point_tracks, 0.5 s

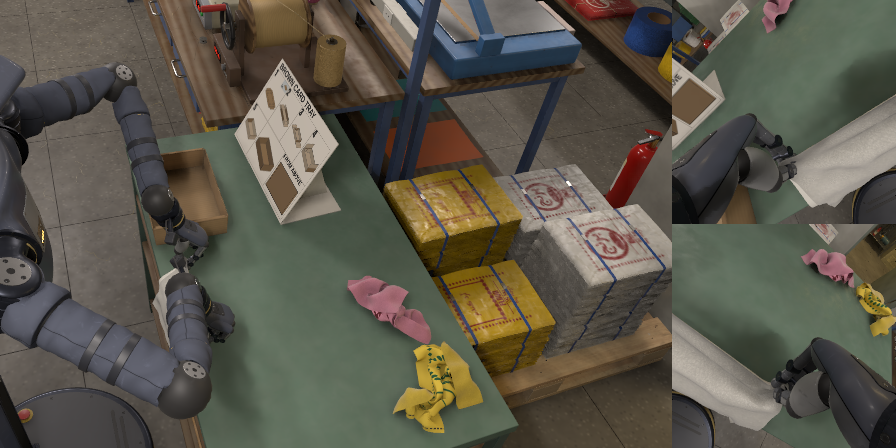R -296 259 1602, -34 70 62, 86 -4 51, 0, tips 14 36 123, 23 47 125, 3 46 123, -10 43 56, -22 42 51. L -377 98 1744, -32 73 61, -89 -1 -46, 0, tips 16 -35 125, 24 -48 125, 7 -46 125, -10 -43 56, -22 -41 51. Base. Camera 2270, 11 -69 -72
0: (219.8, 301.5, 1.527)
1: (203.6, 334.6, 1.597)
2: (211.8, 333.6, 1.607)
3: (0.014, 0.036, 0.123)
4: (0.023, 0.047, 0.125)
5: (0.003, 0.046, 0.123)
6: (-0.010, 0.043, 0.056)
7: (-0.022, 0.042, 0.051)
10: (195.9, 227.5, 1.672)
11: (182.4, 261.7, 1.740)
12: (190.2, 261.6, 1.749)
13: (0.016, -0.035, 0.125)
14: (0.024, -0.048, 0.125)
15: (0.007, -0.046, 0.125)
16: (-0.010, -0.043, 0.056)
17: (-0.022, -0.041, 0.051)
base: (0.000, 0.000, 0.000)

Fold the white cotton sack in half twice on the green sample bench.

0: (245.3, 303.0, 1.564)
1: (239.6, 333.8, 1.647)
2: (247.6, 331.7, 1.654)
3: (0.017, 0.056, 0.116)
4: (0.020, 0.036, 0.120)
5: (0.005, 0.040, 0.119)
7: (-0.021, 0.042, 0.051)
10: (218.9, 230.1, 1.708)
11: (215.4, 262.9, 1.790)
12: (223.0, 261.6, 1.796)
13: (0.018, -0.060, 0.115)
14: (0.020, -0.036, 0.120)
15: (0.004, -0.037, 0.119)
17: (-0.021, -0.041, 0.051)
